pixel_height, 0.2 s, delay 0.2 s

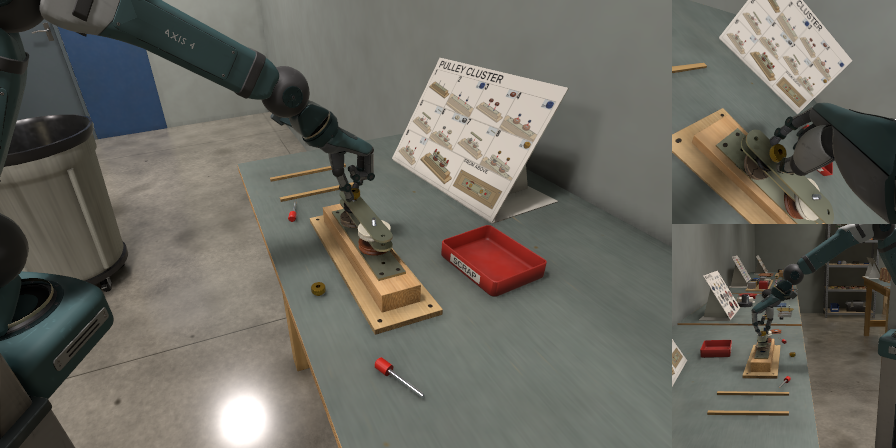R 7 372 746, 0 100 0, 91 0 42, 3, tips 1 34 124, 29 59 125, 6 44 70. Base. Camera 505, -3 51 86, 100 7 0

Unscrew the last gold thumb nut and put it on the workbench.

R352189132500500500514t511490500i490510500m500500500 B500500500
